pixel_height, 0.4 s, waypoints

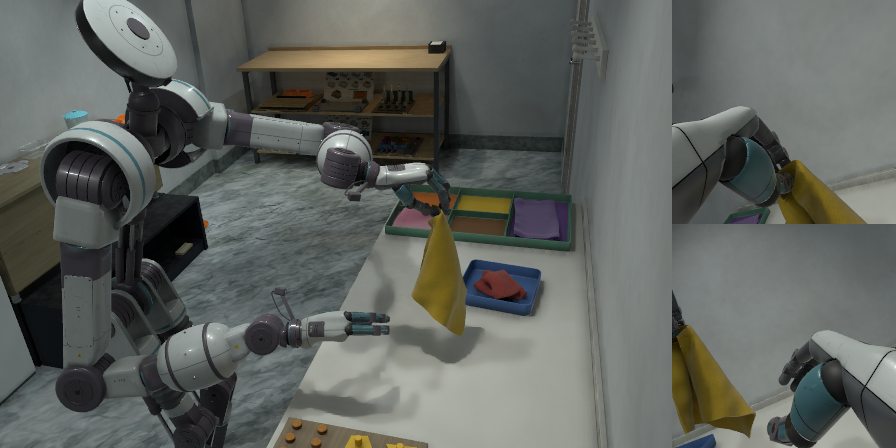R 24 852 1160, 83 35 43, 55 -47 -69, 49, tips 21 23 153, 30 93 155, 6 93 154. L 193 645 1311, 56 83 2, -83 56 -4, 2, tips 21 -52 151, 29 -75 155, 6 -73 155. Base. Camera 1024, -3 45 89, 100 7 0

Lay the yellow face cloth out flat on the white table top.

R379317176523506503498t500501500i500500500m500499500 L436211379500483502498t504477490i500523491m501511495 B500500500
